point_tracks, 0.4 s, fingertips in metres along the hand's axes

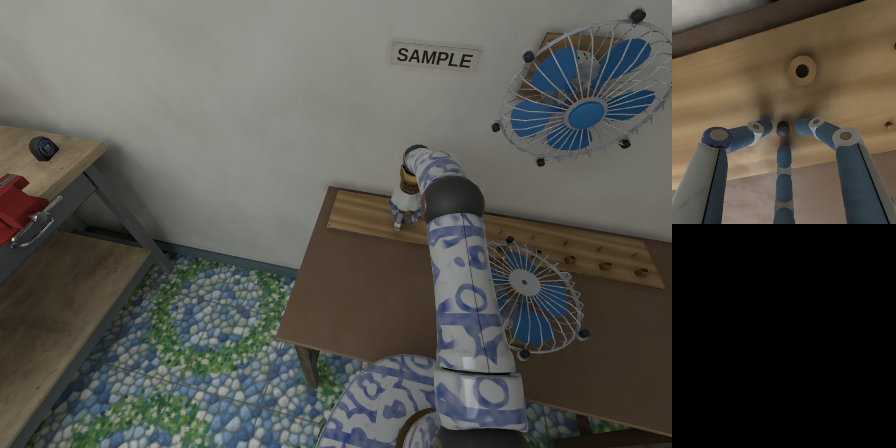R 210 -10 987, 0 62 78, 54 66 -53, 32, tips 0 -24 147, 21 12 146, -20 12 146. Base. Camera 1547, 0 -62 -78
0: (407.3, 193.8, 0.894)
1: (395.4, 214.7, 1.001)
2: (405.9, 225.2, 0.974)
3 thumb: (0.000, -0.024, 0.147)
4 index: (0.021, 0.012, 0.146)
5 middle: (-0.020, 0.012, 0.146)
base: (0.000, 0.000, 0.000)

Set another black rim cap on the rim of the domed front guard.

0: (407.3, 193.8, 0.894)
1: (396.8, 216.2, 0.997)
2: (404.3, 223.6, 0.978)
3 thumb: (0.000, -0.019, 0.147)
4 index: (0.014, 0.008, 0.146)
5 middle: (-0.014, 0.008, 0.146)
